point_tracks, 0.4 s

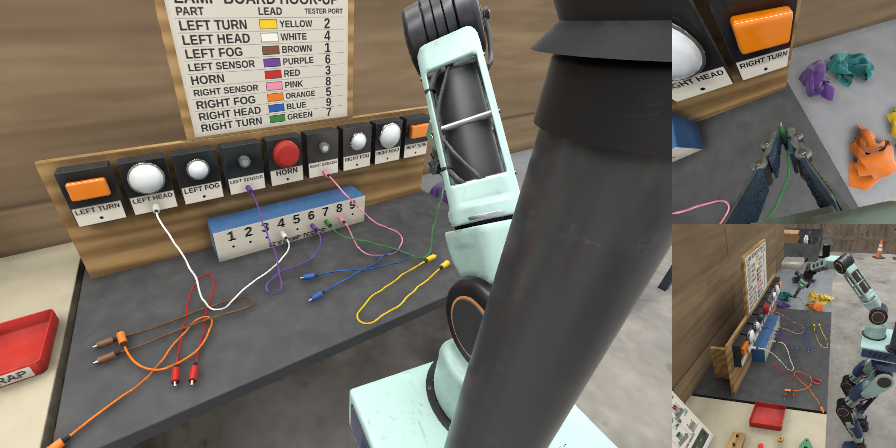R 301 -171 1003, 7 46 89, 94 -33 10, 13. Base. Camera 558, -1 -86 -52
0: (445.3, 137.9, 0.896)
1: (431.4, 167.2, 1.001)
2: (441.4, 163.8, 1.004)
base: (0.000, 0.000, 0.000)

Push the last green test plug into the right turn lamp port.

0: (436.8, 125.0, 0.955)
1: (423.3, 152.8, 1.061)
2: (428.3, 150.2, 1.065)
